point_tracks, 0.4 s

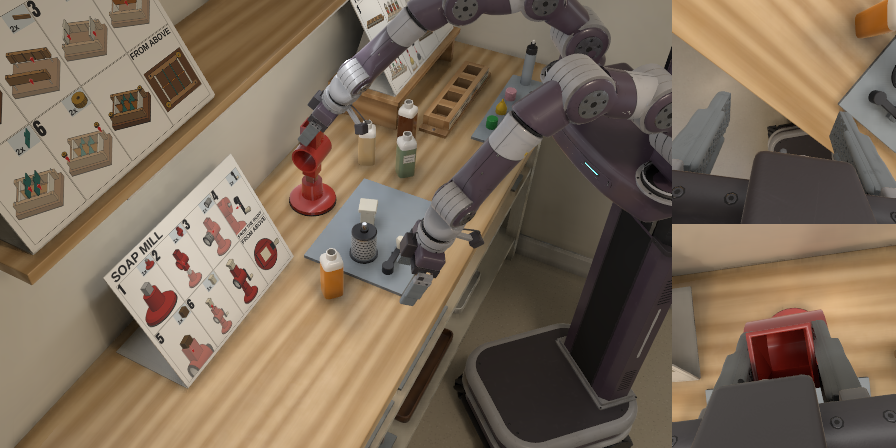R -62 -219 1780, -47 46 75, 43 -63 65, 47. L 137 106 1432, -30 63 71, 0 -75 66, 88. Base. Camera 1307, -1 -71 -70
0: (332.4, 102.8, 1.689)
1: (302.8, 139.7, 1.758)
2: (315.3, 124.3, 1.801)
10: (430.4, 239.7, 1.346)
11: (404.3, 256.2, 1.468)
12: (407.8, 300.7, 1.396)
base: (0.000, 0.000, 0.000)

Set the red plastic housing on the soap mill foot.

0: (332.1, 104.9, 1.689)
1: (304.2, 140.9, 1.761)
2: (314.8, 127.7, 1.798)
10: (430.3, 239.8, 1.346)
11: (404.1, 256.2, 1.468)
12: (407.7, 300.7, 1.396)
base: (0.000, 0.000, 0.001)
